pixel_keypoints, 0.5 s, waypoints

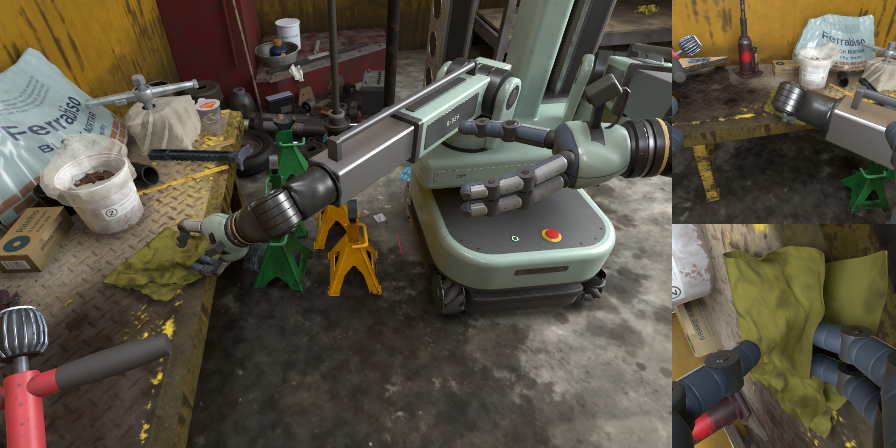R -271 53 755, -74 28 61, 55 77 32, 30, tips 0 -24 146, 12 23 146, -12 23 146. L 158 -74 460, -96 2 29, 20 -67 71, 126, tips 0 75 145, 12 -74 147, -12 -74 147. Camera 1024, -4 -73 -68

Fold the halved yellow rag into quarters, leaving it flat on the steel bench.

R385513505338522503359554506t500500500i500500500m500501500 L753391500
